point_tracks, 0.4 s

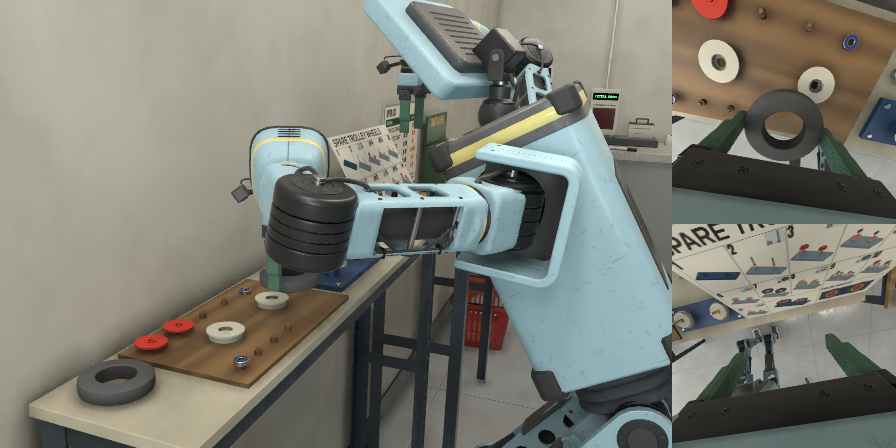R 179 -233 1522, -2 97 24, 38 -22 90, 110. L -77 83 1075, -3 97 24, 37 -22 90, 99. Base. Camera 421, 2 -97 -24
0: (413.2, 72.6, 1.493)
1: (402.8, 126.8, 1.464)
2: (417.6, 122.5, 1.581)
10: (289.3, 202.7, 1.046)
11: (303.5, 263.1, 1.129)
12: (272.4, 283.4, 1.022)
base: (0.000, 0.000, 0.000)

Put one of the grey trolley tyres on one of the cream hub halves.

0: (413.3, 72.3, 1.493)
1: (402.9, 126.4, 1.464)
2: (417.7, 122.2, 1.581)
10: (311.8, 183.1, 1.136)
11: (326.1, 241.8, 1.210)
12: (293.8, 255.4, 1.119)
